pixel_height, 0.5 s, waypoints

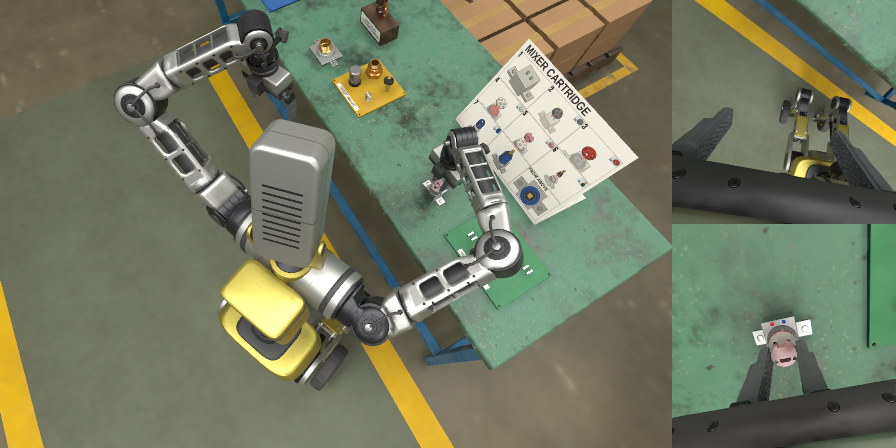R 294 980 515, 0 100 0, 51 0 -86, 27. L -157 761 616, 0 100 0, 78 0 -62, 110. Base. Camera 1048, 0 93 37, 100 1 0

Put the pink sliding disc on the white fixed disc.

R438182059500501500494 L272103288 B500500500
